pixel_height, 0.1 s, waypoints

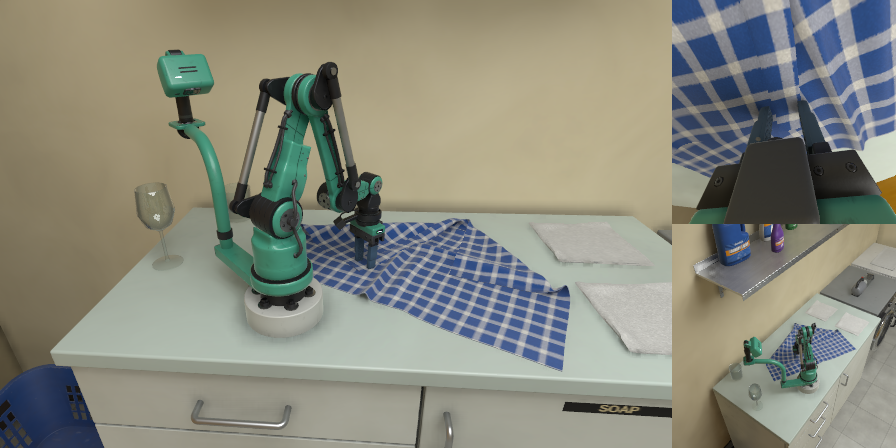R 57 469 775, -4 100 -1, 60 1 -80, 30. Camera 484, -1 44 90, 100 2 0

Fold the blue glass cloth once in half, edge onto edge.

R364258015500500500485
